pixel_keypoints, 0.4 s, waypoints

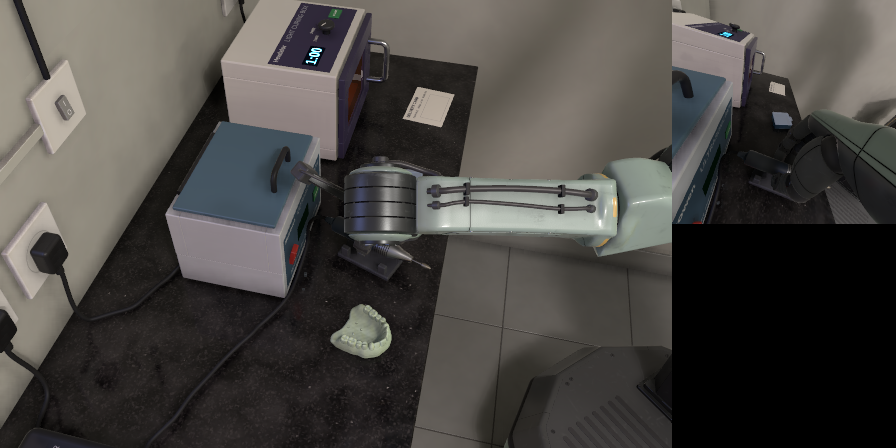R 52 17 912, -23 52 82, 61 -58 54, 19, tips 19 36 148, 31 73 150, 8 75 149, -14 52 67. Camera 732, 0 -68 -74

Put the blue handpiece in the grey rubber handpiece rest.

R561445503530525508540511499t508518495i498489496m499490496r500500500
